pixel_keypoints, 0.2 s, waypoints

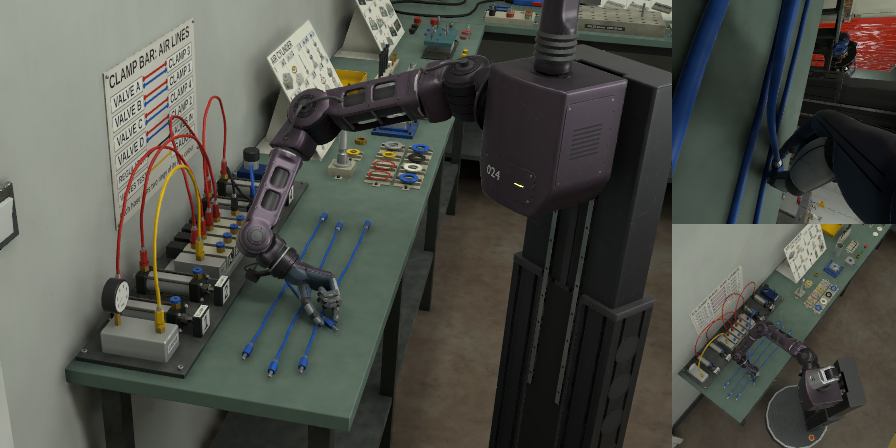R -17 177 1692, 32 90 -29, 87 -15 47, 8, tips 12 24 105, 13 54 105, 6 37 62, -8 34 55, -18 33 50. Base. Camera 924, 3 -89 -45

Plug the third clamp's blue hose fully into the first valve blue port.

R470552500485642501496638499t500503500i500498501m500500500r500500499l500500500 B500500500
